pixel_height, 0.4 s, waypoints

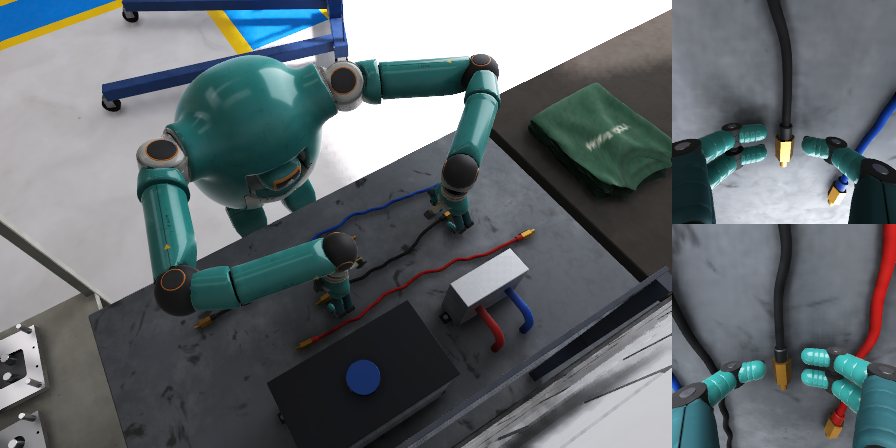R -69 990 397, -15 99 0, 57 9 -81, 33, tips 0 -26 129, 12 24 130, -12 24 130. L 231 990 611, 5 99 14, -57 -9 82, 33, tips 0 26 129, 12 -24 130, -12 -24 130. Base. Camera 998, -4 86 52, 100 5 0

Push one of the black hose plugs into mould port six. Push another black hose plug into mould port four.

R328297001500500500499t500502500i500498501m500498500 L445217001499500499499t500498500i500501500m500502500 B500499500
